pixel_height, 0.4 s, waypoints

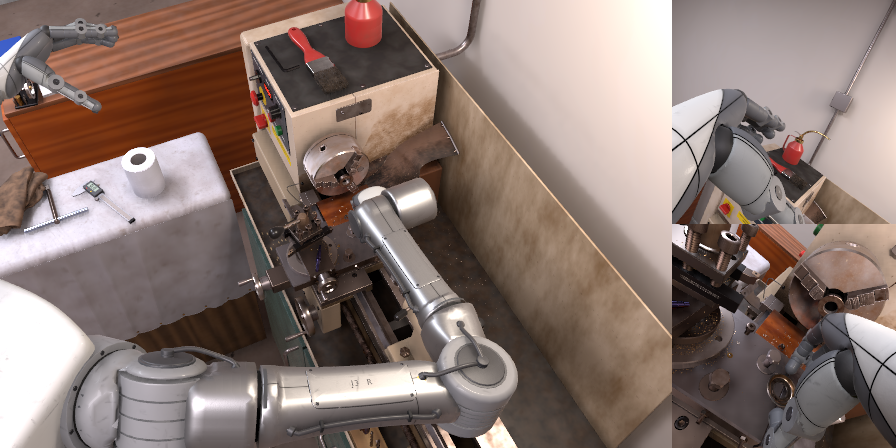R 33 1036 755, 0 100 0, -45 0 89, 26, tips 15 21 122, 17 80 123, 7 47 80, -11 44 71. L -376 610 763, 93 37 3, -9 31 -95, 104, tips 9 10 133, 25 -112 135, 7 -113 135, -11 -113 131. Camera 1252, -3 80 60, 100 3 0

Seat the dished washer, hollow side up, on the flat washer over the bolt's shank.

R368233213500500500493t501505500i501495500m500500500 L099067642500500500500
